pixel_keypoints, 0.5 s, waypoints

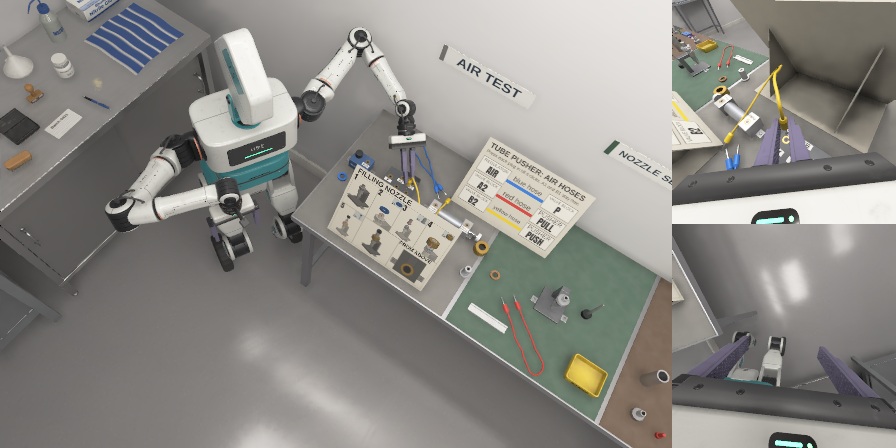R -329 17 1670, -8 44 90, -89 37 -26, 128. L 273 -166 1882, 8 97 22, -98 11 -13, 14. Base. Camera 2592, 8 -44 -90

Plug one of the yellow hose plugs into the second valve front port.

L570386505569434505574434504 B500500500
